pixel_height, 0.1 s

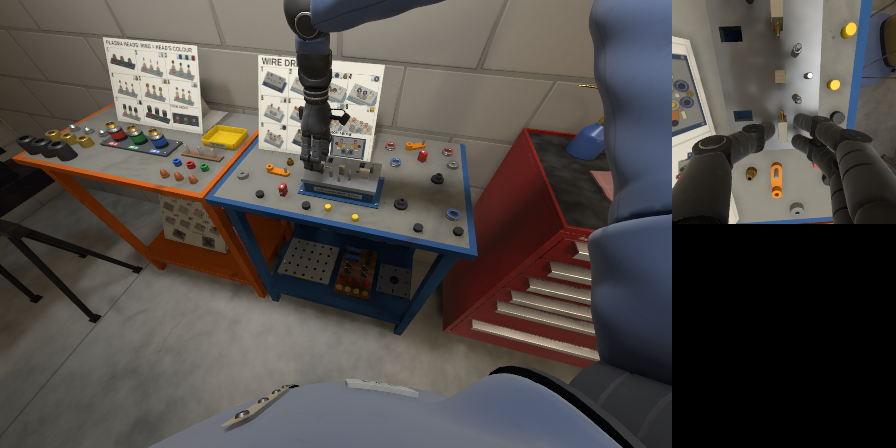R -50 444 602, -1 100 -3, -36 -4 -93, 22, tips 0 -23 177, 15 22 178, -15 21 178. Base. Camera 536, 0 77 63, 100 0 0

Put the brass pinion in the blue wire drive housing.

R318156109500500500499t500500500i500500500m500499500 B500500500
